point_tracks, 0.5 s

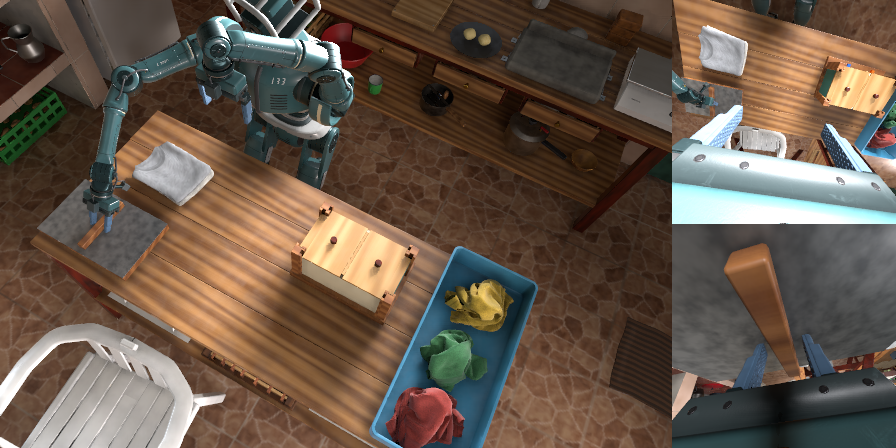R -802 2 1656, -29 80 53, 88 45 -18, 50. L -271 -287 1209, -6 48 87, 87 45 -19, 110. Base. Camera 1548, 6 -48 -88
0: (100.5, 194.5, 1.592)
1: (91.2, 219.1, 1.662)
2: (107.3, 228.3, 1.649)
10: (218.9, 70.9, 1.105)
11: (248.0, 118.1, 1.197)
12: (204.4, 96.9, 1.222)
base: (0.000, 0.000, 0.000)

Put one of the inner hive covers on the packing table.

0: (98.6, 185.2, 1.562)
1: (89.2, 210.7, 1.632)
2: (105.6, 219.9, 1.619)
10: (218.8, 70.8, 1.104)
11: (247.9, 117.9, 1.197)
12: (204.4, 96.8, 1.221)
